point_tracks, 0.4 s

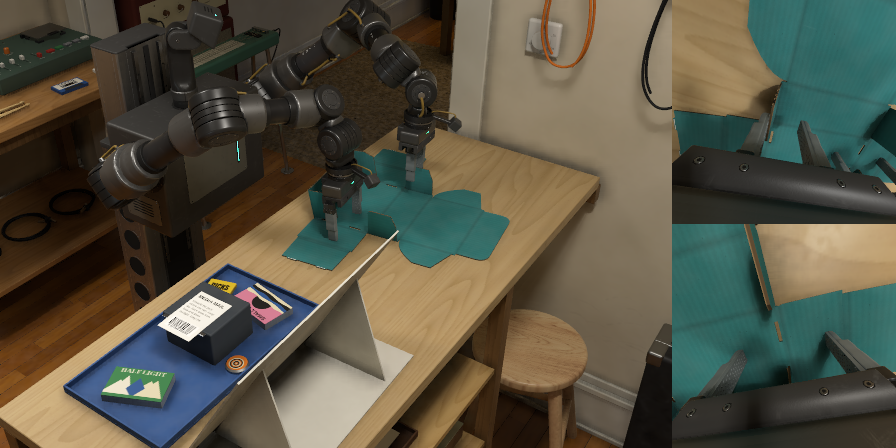R 21 -5 1812, 6 84 54, -46 51 -73, 110. L 186 -123 1901, -2 87 50, -46 43 -78, 40. Base. Camera 1879, -1 -83 -56
0: (341.2, 174.2, 1.747)
1: (356.8, 206.5, 1.860)
2: (331.1, 235.4, 1.765)
10: (417.2, 123.9, 1.841)
11: (408.6, 175.9, 1.877)
12: (418.3, 166.2, 1.924)
base: (0.000, 0.000, 0.000)

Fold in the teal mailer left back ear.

0: (341.8, 178.5, 1.752)
1: (357.2, 210.4, 1.865)
2: (331.6, 239.5, 1.770)
10: (417.1, 125.4, 1.836)
11: (408.0, 177.7, 1.870)
12: (417.7, 168.4, 1.917)
